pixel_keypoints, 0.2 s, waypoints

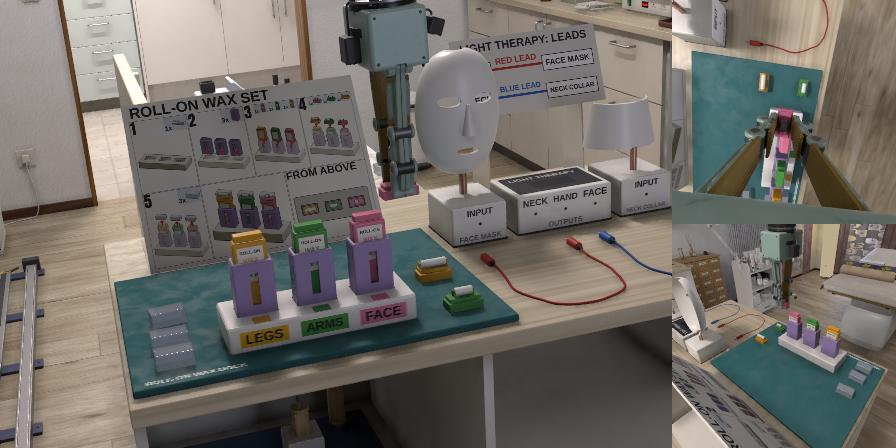R 87 -66 1373, 11 94 33, 27 29 -92, 26. Camera 609, -8 -94 -33

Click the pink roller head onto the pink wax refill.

R521317485524437482532447488
